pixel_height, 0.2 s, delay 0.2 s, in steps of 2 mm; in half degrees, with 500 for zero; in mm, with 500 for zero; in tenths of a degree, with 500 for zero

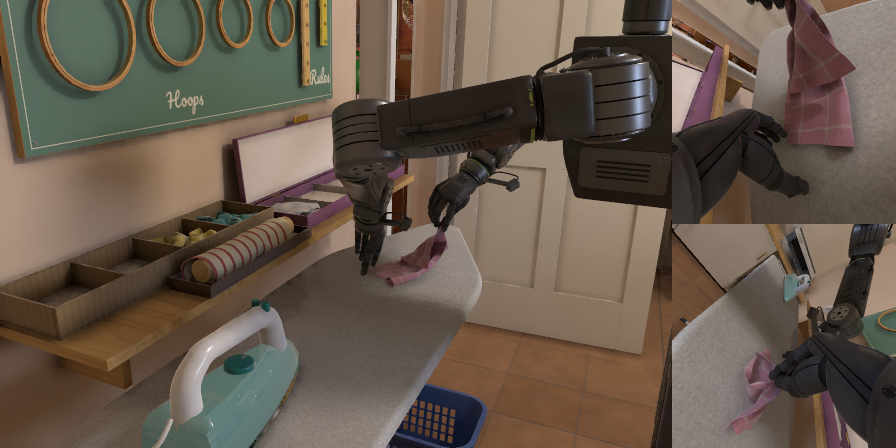R 225 379 1185, -37 92 15, -62 -13 -77, 0, tips 11 37 104, 22 40 105, 2 40 106, -10 38 102, -23 40 92. L 66 456 1148, -22 97 -4, -27 -10 -96, 62, tips 13 -2 105, 18 -76 106, 3 -77 105, -11 -75 102, -23 -78 90. Base. Camera 1366, 0 30 95, 100 0 0

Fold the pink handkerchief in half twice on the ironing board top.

R441224493t504518492i495491496m502492496r500501500l500501500 L372258455509516489473t500485500i500514500m500513500r500511500l500513501 B500500500
